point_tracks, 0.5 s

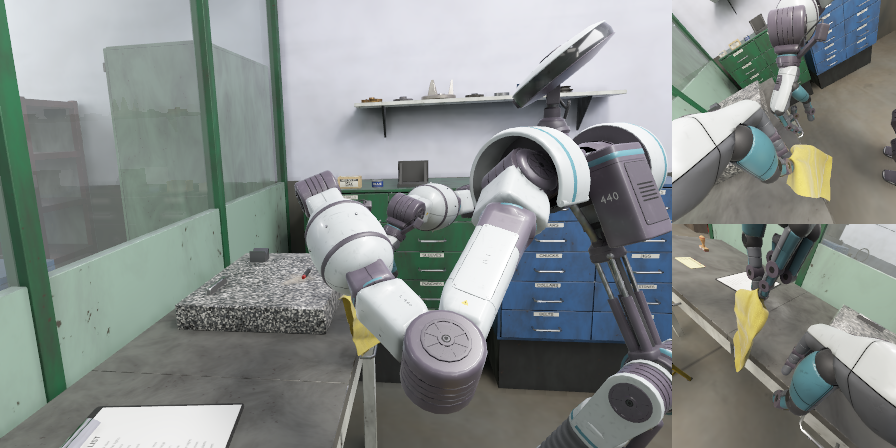R 114 198 1276, 14 99 -1, -98 14 -13, 17, tips 22 32 153, 23 84 155, 9 55 93. L 28 130 1146, 12 98 17, -14 19 -97, 0, tips 22 -43 154, 25 -62 154, 9 -56 78. Camera 1401, -4 -98 -19
0: (371.2, 252.4, 1.277)
1: (384.3, 295.8, 1.278)
2: (370.8, 298.0, 1.273)
3: (0.022, 0.032, 0.153)
4: (0.023, 0.084, 0.155)
5: (0.009, 0.055, 0.093)
10: (340.5, 228.3, 1.125)
11: (346.0, 278.2, 1.136)
12: (347.0, 275.7, 1.155)
13: (0.022, -0.043, 0.154)
14: (0.025, -0.062, 0.154)
15: (0.009, -0.056, 0.078)

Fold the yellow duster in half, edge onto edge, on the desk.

0: (371.2, 252.5, 1.277)
1: (384.3, 295.8, 1.278)
2: (370.7, 298.0, 1.273)
10: (343.6, 227.4, 1.122)
11: (349.3, 277.5, 1.133)
12: (350.3, 275.0, 1.153)
13: (0.023, -0.058, 0.150)
14: (0.027, -0.050, 0.150)
